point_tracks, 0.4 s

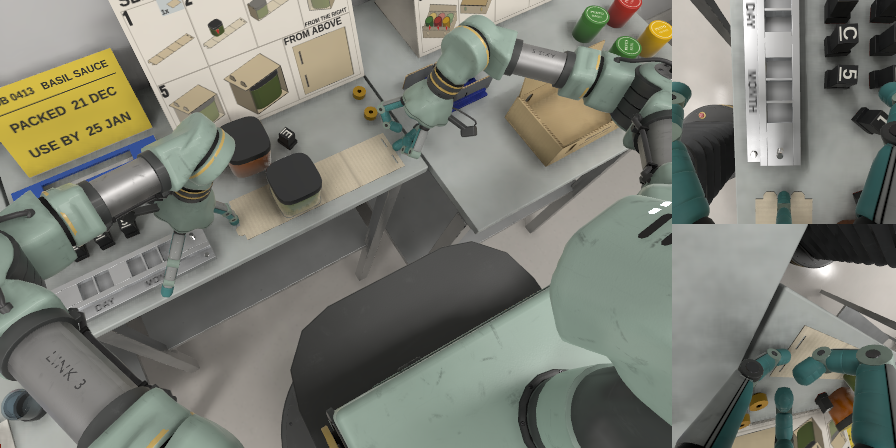R 123 -158 911, -40 53 75, -78 23 -58, 10, tips 0 0 147, 16 10 109, -17 10 108. L -272 24 786, -38 52 76, -81 -58 -1, 142, tips 0 104 131, 90 -52 133, -89 -52 133. Base. Camera 785, 4 -39 -92
0: (430.3, 99.3, 0.821)
1: (402.1, 142.5, 0.920)
2: (391.6, 144.4, 0.902)
3: (0.000, 0.000, 0.147)
4: (0.016, 0.010, 0.109)
5: (-0.017, 0.010, 0.108)
10: (186.0, 197.9, 0.695)
11: (138.2, 209.6, 0.786)
12: (215.0, 264.8, 0.787)
13: (0.000, 0.104, 0.131)
14: (0.090, -0.052, 0.133)
15: (-0.089, -0.052, 0.133)
base: (0.000, 0.000, 0.000)

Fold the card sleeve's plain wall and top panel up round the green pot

0: (429.8, 99.6, 0.821)
1: (401.8, 142.8, 0.920)
2: (391.2, 144.8, 0.902)
4: (0.016, 0.010, 0.108)
10: (188.1, 195.5, 0.693)
11: (140.0, 207.7, 0.784)
12: (217.0, 262.9, 0.785)
14: (0.090, -0.052, 0.132)
15: (-0.091, -0.053, 0.132)
